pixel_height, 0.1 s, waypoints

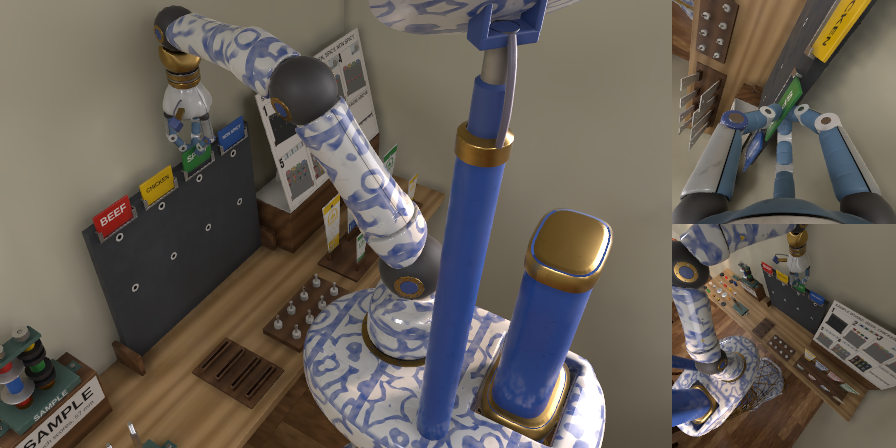R -283 691 1034, -4 100 5, -84 -6 54, 0, tips 0 -10 146, 5 4 146, -5 4 146. Base. Camera 1088, 0 65 76, 100 0 0

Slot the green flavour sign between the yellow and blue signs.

R194149389500500500507t500516491i482489486m519489486 B500500500
